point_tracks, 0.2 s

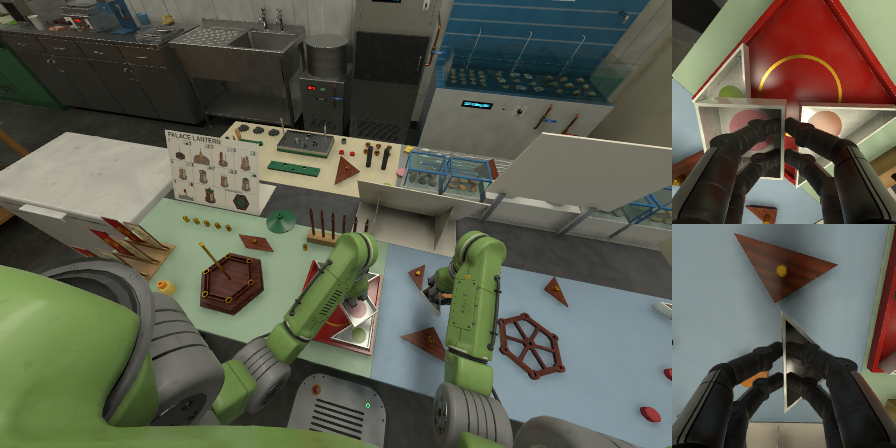R 311 214 710, 1 61 79, -97 -18 15, 0, tips 18 -6 145, 18 7 146, -18 7 146, -18 -6 146. L 42 211 711, 0 61 79, -52 -68 52, 0, tips 19 5 145, 18 -7 146, -18 -7 146, -18 6 146. Base. Camera 1659, 0 -61 -79
0: (454.7, 277.5, 0.615)
1: (442.5, 295.5, 0.709)
2: (435.6, 294.0, 0.712)
3: (0.018, -0.006, 0.145)
4: (0.018, 0.007, 0.146)
5: (-0.018, 0.007, 0.146)
6: (-0.018, -0.006, 0.146)
10: (351.4, 276.2, 0.616)
11: (347.4, 290.7, 0.716)
12: (351.1, 296.3, 0.706)
13: (0.019, 0.005, 0.145)
14: (0.018, -0.007, 0.146)
15: (-0.018, -0.007, 0.146)
16: (-0.018, 0.006, 0.146)
base: (0.000, 0.000, 0.000)

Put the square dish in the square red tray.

0: (455.2, 277.6, 0.615)
1: (442.7, 295.6, 0.708)
2: (435.8, 294.1, 0.711)
3: (0.018, 0.022, 0.126)
4: (0.018, -0.036, 0.112)
5: (-0.018, -0.034, 0.114)
6: (-0.018, 0.036, 0.113)
10: (351.7, 276.2, 0.615)
11: (347.6, 290.8, 0.716)
12: (351.3, 296.3, 0.705)
13: (0.018, -0.023, 0.126)
14: (0.018, 0.034, 0.114)
15: (-0.018, 0.035, 0.113)
16: (-0.018, -0.034, 0.114)
base: (-0.006, 0.035, 0.001)
